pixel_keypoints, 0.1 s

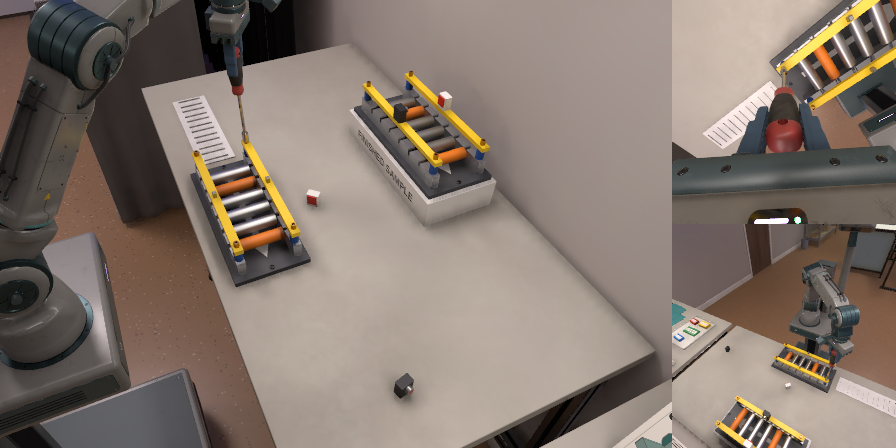R -207 -326 1097, -4 69 72, -14 71 -69, 31. Base. Camera 843, 1 -69 -72

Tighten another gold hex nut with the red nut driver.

R393177497406256494391268505 B500500500
